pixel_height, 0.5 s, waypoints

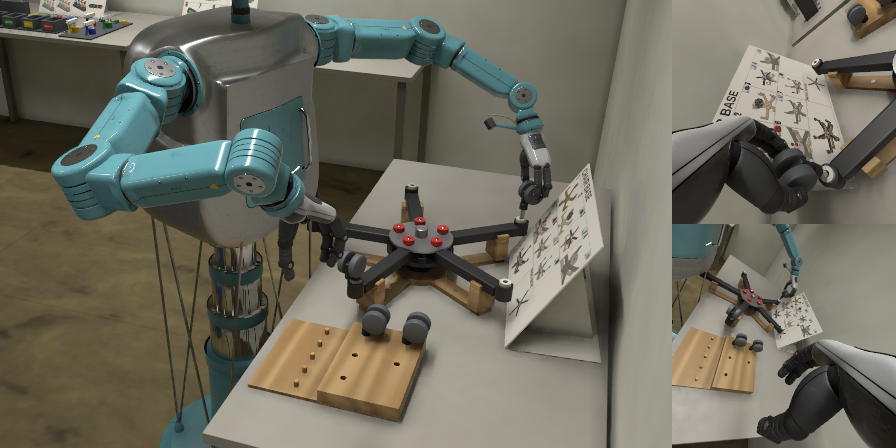R -28 576 990, 0 100 0, 76 0 65, 57, tips 15 11 124, 23 83 125, 7 83 125. L 493 762 1687, 8 99 7, -30 -4 95, 42, tips 16 -17 124, 24 -74 126, 7 -74 126. Base. Camera 941, 1 46 89, 100 -2 0

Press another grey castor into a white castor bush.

R308263365500500500499t500500500i500500500m500500500 L531191173501501500486t501479495i499512498m500511497 B499500500
